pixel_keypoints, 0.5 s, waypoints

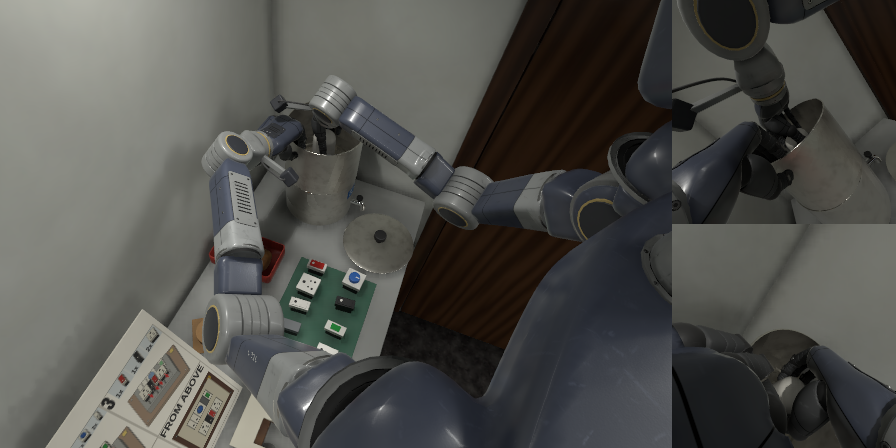R -39 -195 994, -9 58 81, 0 -81 58, 43, tips 5 15 123, 21 69 125, 5 76 125, -12 71 121, -28 71 109. L -86 -161 929, 14 21 97, -51 86 -11, 0, tips 13 -38 123, 20 -51 125, 4 -55 126, -12 -68 121, -28 -81 109. Base. Camera 1638, 9 -58 -81

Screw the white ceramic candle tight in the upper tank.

R486312502482389500484359504t500499500i500502500m500502500r500502500l500502500 L445356498458396498463385498t514474488i499512496m501511494r500505498l499503500 B500500500
